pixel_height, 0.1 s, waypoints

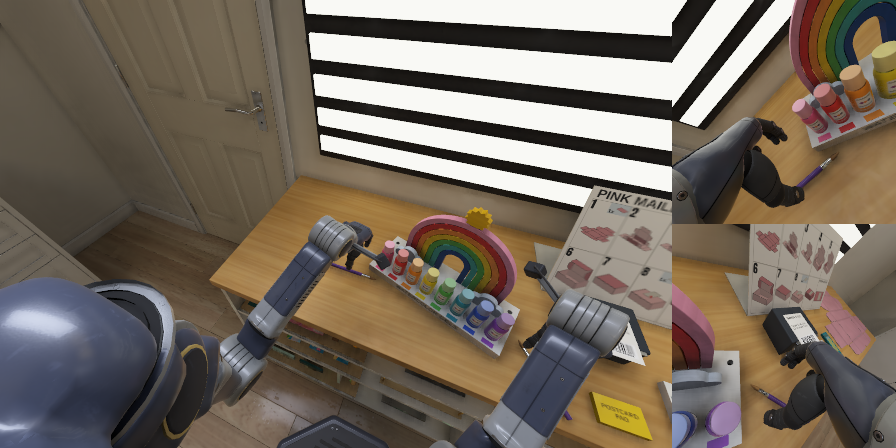R 447 560 202, -4 100 6, 98 3 20, 74, tips 15 3 125, 24 90 126, 6 94 125, -10 40 66, -22 39 59. L 58 565 434, -2 99 12, -51 9 -85, 75, tips 15 -3 124, 24 -91 125, 6 -94 125, -10 -40 66, -21 -39 59. Base. Camera 653, 0 72 70, 100 0 0

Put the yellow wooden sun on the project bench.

R542312139512486506474t500514500i500487500m500484500r500500500l500500500 L365245124516518503496t500499500i500501500m500505500r500500500l500500500 B500500500
